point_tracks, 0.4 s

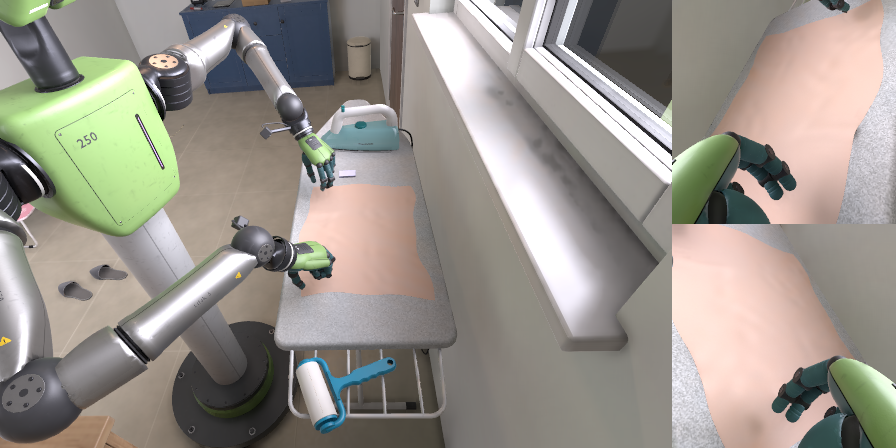R -54 120 798, 9 71 70, 78 -49 40, 40, tips 15 19 124, 24 74 126, 6 74 125, -10 40 66, -22 39 59. L -50 -123 1043, 9 73 68, -67 -45 58, 35, tips 15 -22 124, 24 -72 125, 7 -72 125, -10 -40 66, -21 -39 60. Camera 1547, -8 -72 -69
0: (302.8, 240.0, 0.714)
1: (300.1, 283.6, 0.786)
2: (321.5, 269.0, 0.810)
3: (0.015, 0.019, 0.124)
4: (0.024, 0.074, 0.126)
5: (0.006, 0.074, 0.125)
6: (-0.010, 0.040, 0.066)
7: (-0.022, 0.039, 0.059)
10: (312.4, 145.4, 0.962)
11: (312.0, 177.7, 1.059)
12: (324.1, 184.9, 1.027)
13: (0.015, -0.022, 0.124)
14: (0.024, -0.072, 0.125)
15: (0.007, -0.072, 0.125)
16: (-0.010, -0.040, 0.066)
17: (-0.021, -0.039, 0.060)

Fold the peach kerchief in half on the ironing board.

0: (302.0, 243.5, 0.721)
1: (300.4, 285.6, 0.794)
2: (319.7, 272.4, 0.816)
3: (0.015, 0.022, 0.125)
4: (0.024, 0.072, 0.126)
5: (0.006, 0.073, 0.126)
7: (-0.021, 0.039, 0.060)
10: (312.9, 148.2, 0.974)
11: (312.4, 179.9, 1.071)
12: (324.5, 187.1, 1.038)
